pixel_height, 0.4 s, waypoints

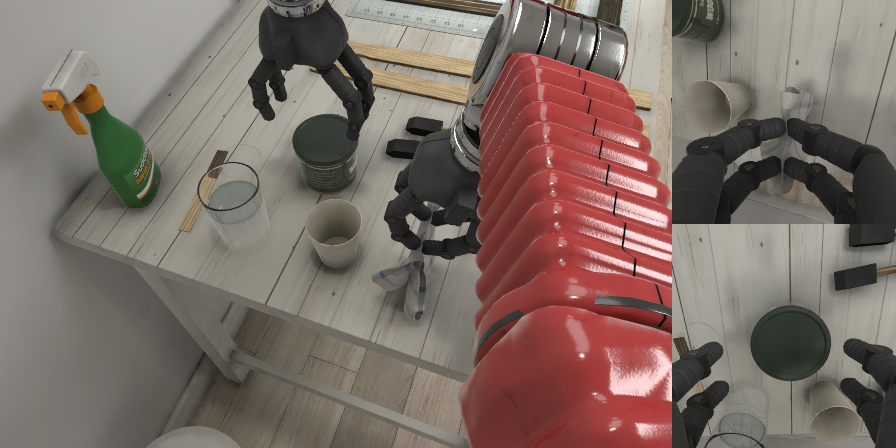R -61 438 471, 0 100 0, 93 0 -37, 97, tips 18 -57 147, 18 56 147, -18 57 147, -18 -57 147. L 60 444 291, -23 96 13, 92 26 -29, 0, tips 18 8 144, 18 -6 143, -18 -8 144, -18 7 143. Camera 561, -6 82 56, 100 8 0

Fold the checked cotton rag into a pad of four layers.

R314110122500500501501t500500500i500500500m500500500r500500500 L411225114512500496500t500474483i500536473m500539471r500463473
